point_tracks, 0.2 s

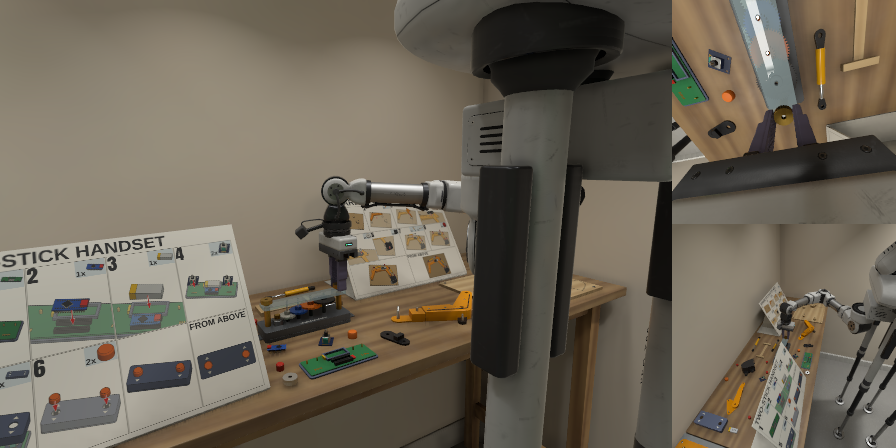R 6 143 901, 3 99 17, -46 -13 88, 25. Base. Camera 379, -3 -99 -17
0: (336.0, 233.5, 0.881)
1: (341.9, 285.2, 0.882)
2: (333.2, 280.1, 0.921)
base: (0.000, 0.000, 0.000)

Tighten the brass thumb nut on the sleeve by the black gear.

0: (335.5, 233.5, 0.882)
1: (337.0, 284.0, 0.892)
2: (336.9, 281.2, 0.912)
